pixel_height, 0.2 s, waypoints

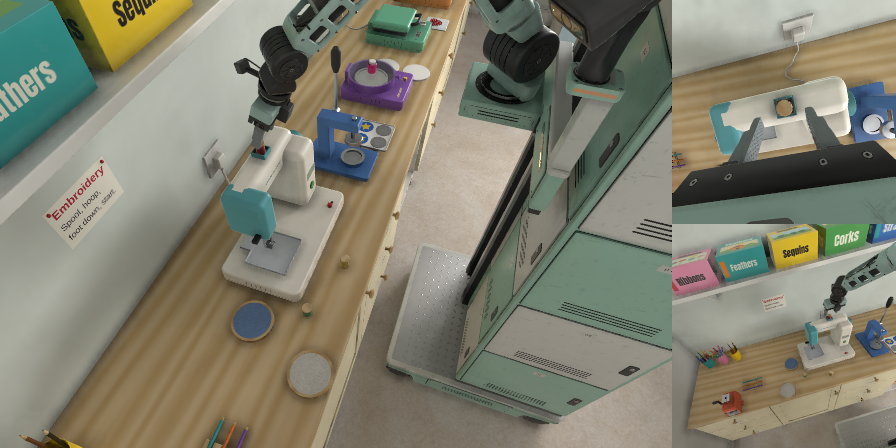R -168 636 737, -32 94 11, 33 0 94, 58. Camera 966, 0 80 60, 100 0 0

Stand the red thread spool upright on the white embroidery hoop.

R261136317500500500490
